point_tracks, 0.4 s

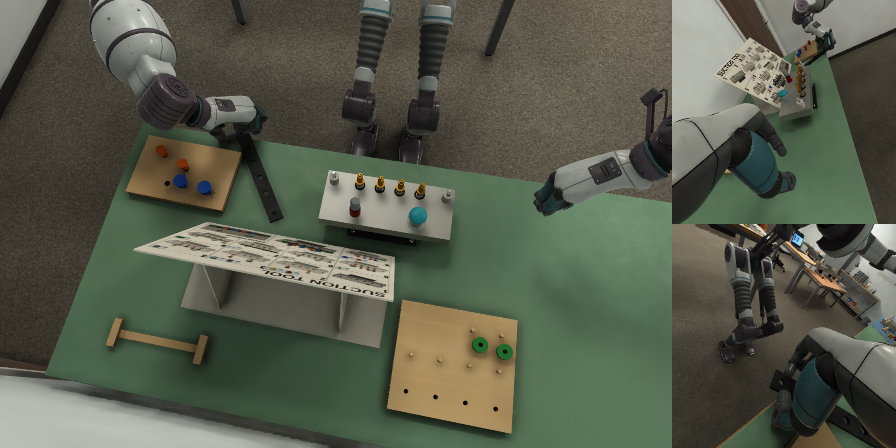R -222 -214 1132, 3 36 93, 93 -36 11, 13, tips 24 34 133, 26 80 135, 9 54 81. L 418 -41 890, 3 36 93, 97 -24 6, 17, tips 21 -32 153, 23 -84 155, 8 -55 93. Base. Camera 1772, -3 -36 -93
0: (231.0, 104.4, 1.020)
1: (236.1, 136.4, 1.130)
2: (249.1, 131.8, 1.134)
3: (0.024, 0.034, 0.133)
4: (0.026, 0.080, 0.135)
5: (0.009, 0.054, 0.081)
10: (585.8, 172.6, 0.778)
11: (565.3, 199.1, 0.891)
12: (547.0, 203.8, 0.889)
13: (0.021, -0.032, 0.153)
14: (0.023, -0.084, 0.155)
15: (0.008, -0.055, 0.093)
base: (0.000, 0.000, 0.000)

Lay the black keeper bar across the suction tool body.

0: (230.6, 103.9, 1.018)
1: (238.5, 135.0, 1.129)
2: (246.4, 132.2, 1.131)
3: (0.025, 0.041, 0.130)
4: (0.028, 0.070, 0.132)
5: (0.009, 0.056, 0.078)
10: (585.7, 172.6, 0.778)
11: (565.2, 199.2, 0.891)
12: (546.9, 203.8, 0.889)
13: (0.022, -0.032, 0.153)
14: (0.022, -0.084, 0.155)
15: (0.008, -0.054, 0.092)
